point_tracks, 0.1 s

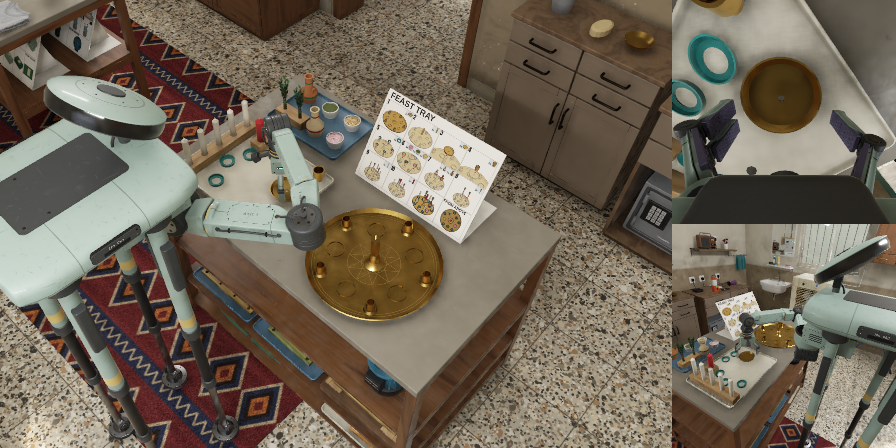R -167 -121 2080, -1 63 78, 4 78 -63, 112. Base. Camera 2377, 1 -63 -78
0: (279.0, 157.0, 1.987)
1: (281.6, 168.8, 2.122)
2: (281.0, 200.2, 2.039)
base: (0.000, 0.000, 0.000)

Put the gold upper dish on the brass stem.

0: (281.7, 156.3, 1.989)
1: (280.6, 168.5, 2.123)
2: (287.2, 199.2, 2.041)
